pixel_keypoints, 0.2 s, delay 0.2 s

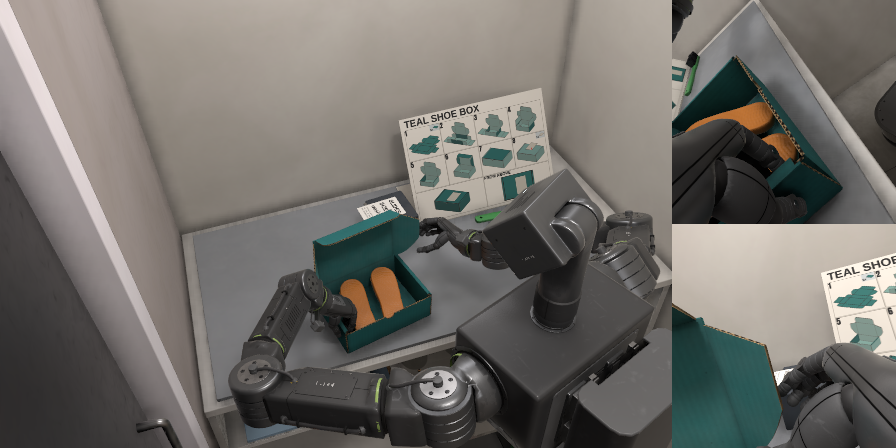R 202 37 1504, -82 36 45, -5 -82 57, 44, tips 12 11 104, 18 68 105, 3 68 105, -11 68 102, -23 70 92. L 15 249 1437, 0 77 64, -91 27 -33, 4, tips 14 -30 104, 19 -46 105, 3 -46 105, -10 -47 101, -23 -47 91. Base. Camera 1203, -9 -74 -67

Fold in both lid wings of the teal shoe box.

R625495498581536499579507496t500500500i500500500m500500500r500500500l500500500 L507612508503667508510663506t504466482i497519490m501510495r500501500l500500500 B500500500
